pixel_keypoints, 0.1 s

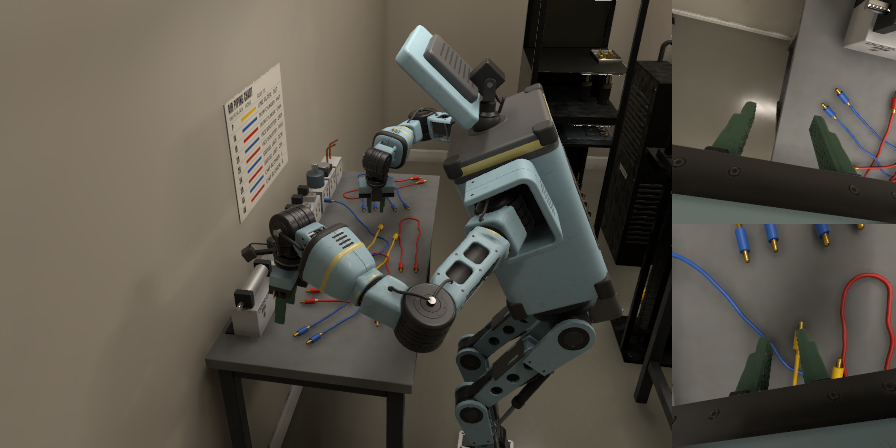R 130 -52 1825, 3 66 75, 100 -3 -1, 28. L -109 181 1192, -12 85 51, 24 -47 85, 60. Base. Camera 916, -4 -88 -48

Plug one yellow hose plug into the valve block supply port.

R540444500535482501549484495 L453556500 B500500500
